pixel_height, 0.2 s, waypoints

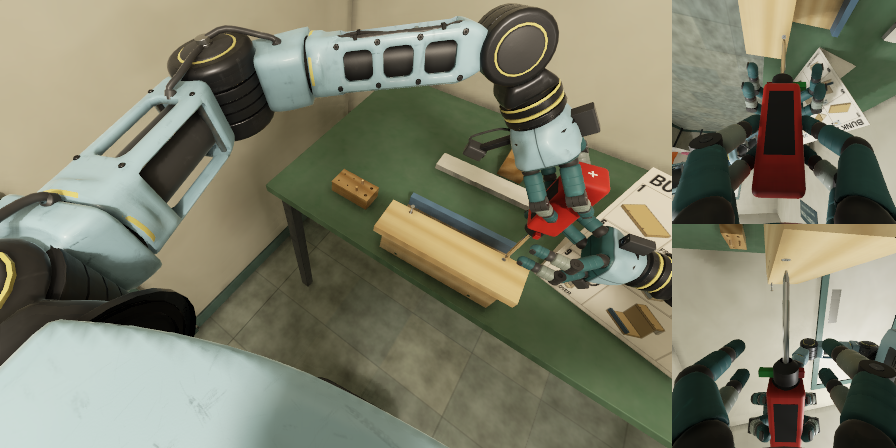R 315 400 248, -90 0 43, -43 0 -90, 79, tips 18 -48 131, 19 47 131, -19 48 131, -19 -48 131. L 310 313 252, 61 73 -31, 43 1 90, 34, tips 19 22 129, 19 -29 131, -19 -28 131, -19 23 130. Base. Head 27 56. Camera 673, 0 83 55, 100 0 0

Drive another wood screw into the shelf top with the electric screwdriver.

R535231273500500500501t500500500i500500500m500500500r500500500 L562200350500501499485t500464480i499554463m500553465r500450463 B500500500
